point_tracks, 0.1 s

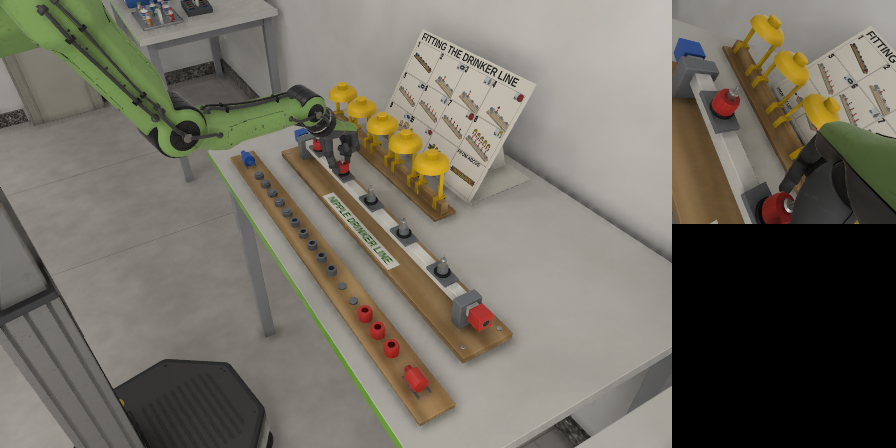R 14 -141 1252, 19 81 56, 51 -57 64, 18, tips 15 23 124, 15 70 125, 7 43 74, -10 40 66. Base. Camera 786, -7 -77 -63
0: (331.1, 115.5, 1.185)
1: (336.9, 166.8, 1.240)
2: (345.2, 158.6, 1.265)
3: (0.015, 0.023, 0.124)
4: (0.015, 0.070, 0.125)
5: (0.007, 0.043, 0.074)
6: (-0.010, 0.040, 0.066)
base: (0.000, 0.000, 0.000)

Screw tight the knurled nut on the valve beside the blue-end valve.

0: (326.1, 116.5, 1.189)
1: (337.6, 167.3, 1.240)
2: (344.1, 158.7, 1.267)
3: (0.015, 0.024, 0.124)
6: (-0.010, 0.040, 0.065)
